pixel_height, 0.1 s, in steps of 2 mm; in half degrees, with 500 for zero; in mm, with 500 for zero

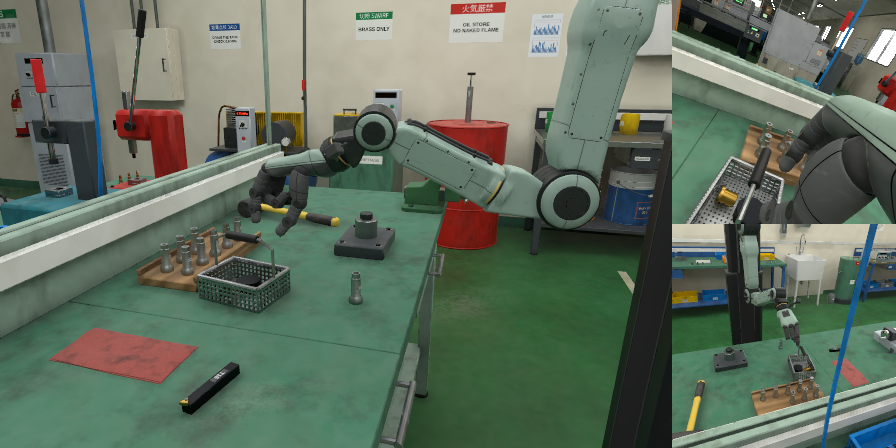R -125 263 857, -36 93 -8, -83 -28 48, 22, tips 20 27 149, 20 85 150, 8 52 90, -13 48 79. Camera 1235, 0 30 95, 100 0 0

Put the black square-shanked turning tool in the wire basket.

R274223490497499508497t500502500i500497500m500500499r500500500
